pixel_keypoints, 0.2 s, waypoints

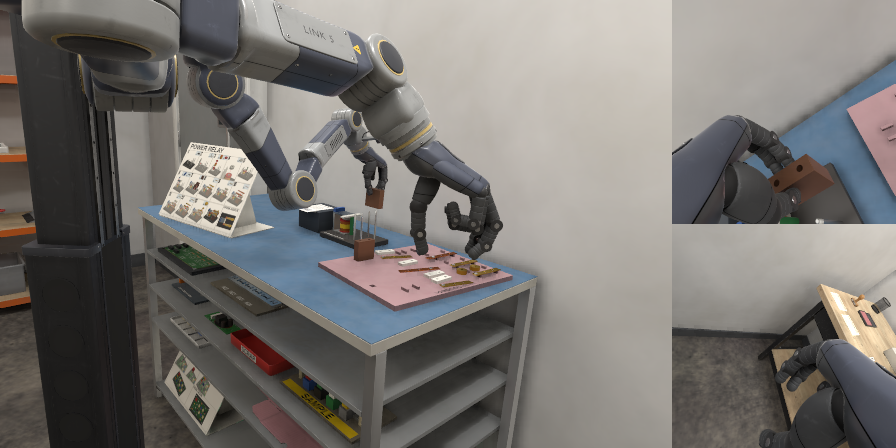R 145 28 602, -3 97 25, 100 3 0, 49, tips 15 14 125, 24 79 126, 6 78 125, -10 40 66, -21 40 60. L 115 -101 1412, -5 97 25, -74 14 -66, 15, tips 15 -32 124, 23 -62 125, 6 -62 125, -10 -42 56, -22 -42 51. Base. Camera 428, 4 -97 -25

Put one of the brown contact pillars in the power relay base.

R619391501582529501639532501t500500500m500499500r500500500l500500499 L538390523534449526538447518t502484495i500508498m499507497r500500501l501500501 B500500500
